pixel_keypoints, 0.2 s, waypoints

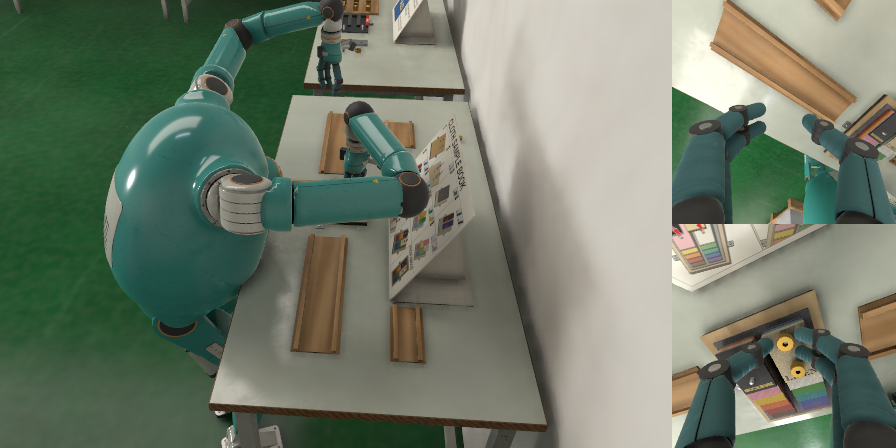R 52 -81 1503, -2 77 64, -39 59 -71, 23, tips 0 -21 146, 12 19 146, -12 20 146. L -16 -417 1705, -1 77 64, 44 57 -69, 40, tips 0 29 145, 12 -28 146, -12 -28 146. Base. Camera 1813, 1 -77 -64

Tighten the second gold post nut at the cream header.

R520397501518445503518462498t500501500i500501500m500500500 L494238500497300502491290498t500500500i500500500m500500500
